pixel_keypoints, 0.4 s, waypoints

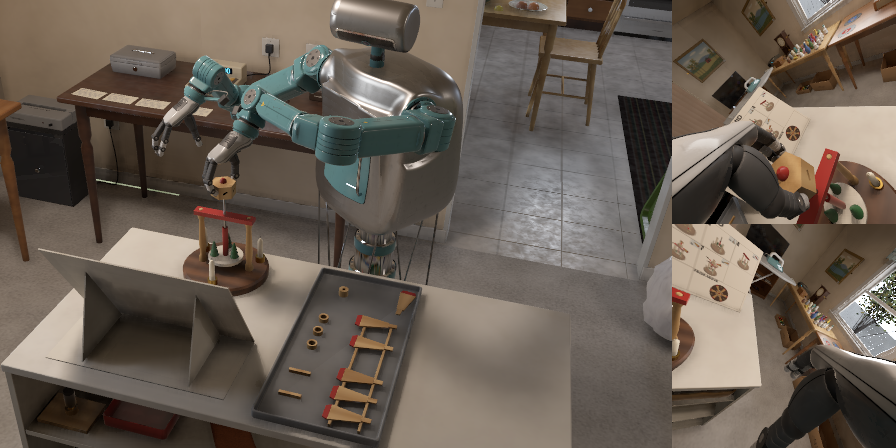R -432 -212 2060, -6 85 53, -83 25 -50, 96, tips 15 -12 123, 21 106 124, 4 106 125. L -279 -95 1832, -7 86 51, 68 -33 65, 49, tips 16 -13 124, 21 -76 125, 4 -77 126. Base. Camera 1157, 6 -85 -53

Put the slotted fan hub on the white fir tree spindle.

R341324500 L387383506396445502378454508t501486498i500509499m500505499 B500500500
